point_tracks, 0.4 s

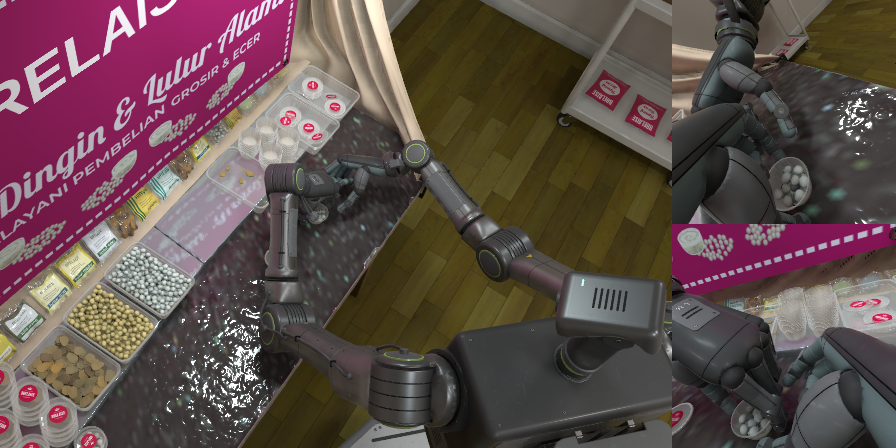R -15 -70 1864, -61 77 17, -73 -63 25, 42, tips 18 15 148, 18 97 149, 7 52 88, -12 48 78, -25 47 71. L -50 -30 1855, -15 52 84, -76 49 -44, 41, tips 18 -15 148, 18 -96 149, 8 -52 89, -12 -48 79, -25 -47 71. Camera 2327, 16 -52 -84
0: (357.9, 158.4, 1.843)
1: (338.0, 203.2, 1.856)
2: (320.2, 188.1, 1.871)
3: (0.018, 0.015, 0.148)
4: (0.018, 0.097, 0.149)
5: (0.007, 0.052, 0.088)
6: (-0.012, 0.048, 0.078)
7: (-0.025, 0.047, 0.071)
10: (322.1, 184.7, 1.754)
11: (306.2, 216.9, 1.842)
12: (324.6, 205.4, 1.869)
13: (0.018, -0.015, 0.148)
14: (0.018, -0.096, 0.149)
15: (0.008, -0.052, 0.089)
16: (-0.012, -0.048, 0.079)
17: (-0.025, -0.047, 0.071)

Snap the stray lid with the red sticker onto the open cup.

3: (0.018, 0.014, 0.148)
5: (0.008, 0.052, 0.088)
7: (-0.025, 0.046, 0.071)
10: (322.9, 180.0, 1.737)
11: (306.8, 212.8, 1.825)
12: (325.4, 201.2, 1.851)
15: (0.008, -0.052, 0.088)
